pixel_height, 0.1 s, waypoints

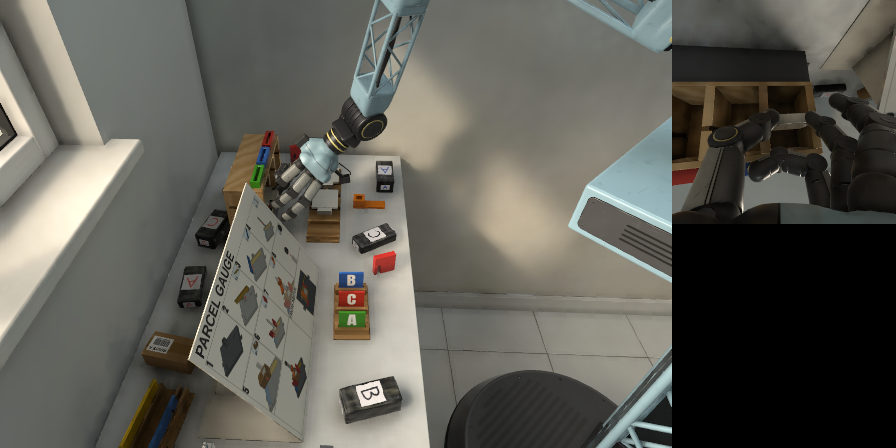R -141 691 891, -73 67 -13, 6 -12 -99, 33, tips 0 -18 178, 30 67 178, 0 39 183, -30 -25 119. Base. Camera 840, 0 67 74, 100 0 0

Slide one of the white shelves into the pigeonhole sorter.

R277191149500500500485t500518493i500500500m500468492r500500500 B500500500
